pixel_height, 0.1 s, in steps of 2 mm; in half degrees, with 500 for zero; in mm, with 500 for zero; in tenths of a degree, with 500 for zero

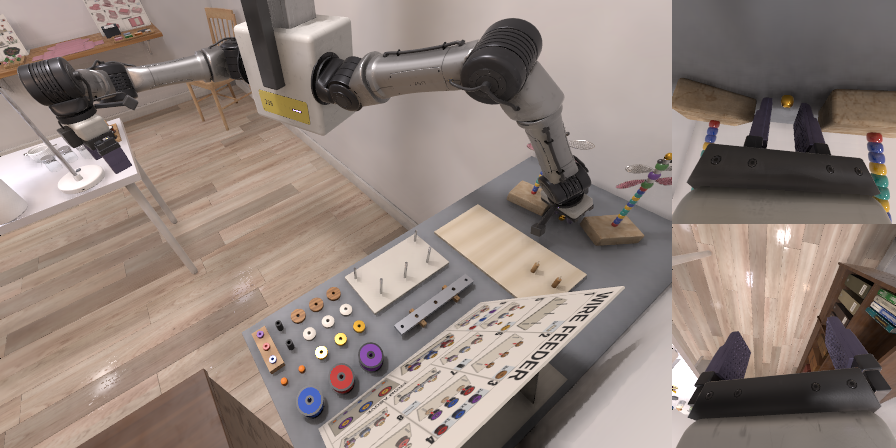R -557 362 601, 0 100 0, 79 0 -61, 94. L 545 624 581, 51 82 24, -43 0 90, 30. Base. Camera 1450, -7 72 69, 100 10 0

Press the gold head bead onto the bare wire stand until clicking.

R109157544 L566212411500500500500 B500500500
